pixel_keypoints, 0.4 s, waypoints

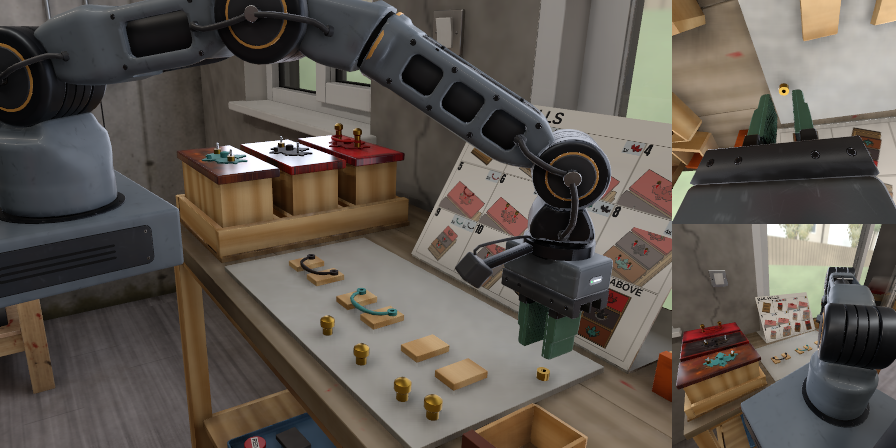R 229 124 625, 0 95 32, -49 -28 82, 22. Base. Camera 376, 0 -95 -32

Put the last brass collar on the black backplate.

R719563522 B500500500
